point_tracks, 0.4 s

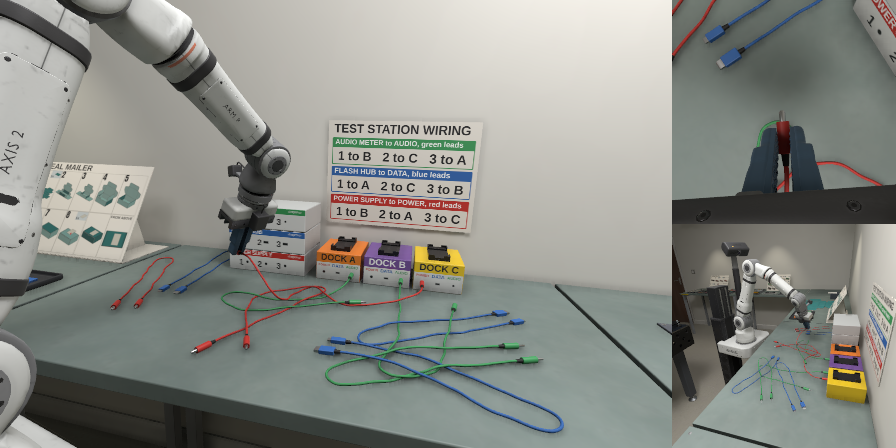R -218 52 760, -39 82 43, 60 -13 79, 10. Base. Camera 324, 4 -98 -20
0: (251.6, 200.5, 0.708)
1: (230.6, 247.7, 0.748)
2: (241.7, 245.2, 0.771)
base: (0.000, 0.000, 0.000)

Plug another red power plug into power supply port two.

0: (252.1, 206.0, 0.759)
1: (244.1, 247.7, 0.822)
2: (252.6, 247.1, 0.830)
